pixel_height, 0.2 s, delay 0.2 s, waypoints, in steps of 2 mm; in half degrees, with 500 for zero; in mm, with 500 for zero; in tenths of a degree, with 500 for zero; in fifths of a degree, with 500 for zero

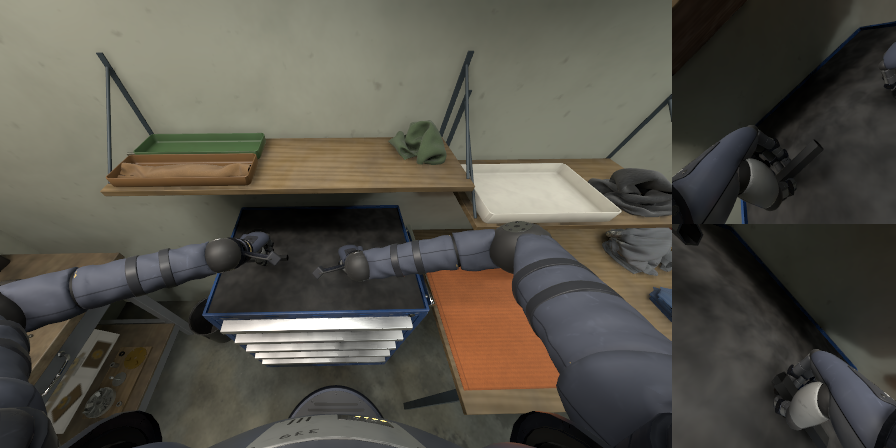R 37 667 387, 7 100 3, -18 -1 98, 0, tips 15 39 123, 21 54 125, 5 51 122, -13 57 120, -27 57 108. L -211 585 377, 1 100 7, -11 7 -99, 15, tips 14 -31 124, 21 -60 125, 4 -61 126, -12 -57 121, -28 -57 109. Base. Head 0 49. Camera 1647, 0 75 66, 100 0 0

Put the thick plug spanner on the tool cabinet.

R346268488500500500500t499512496i499493497m500497498r501497499l500500500 L266257531500500500486t500478492i499511496m500505498r501505498l500500500 B500500500 E500500
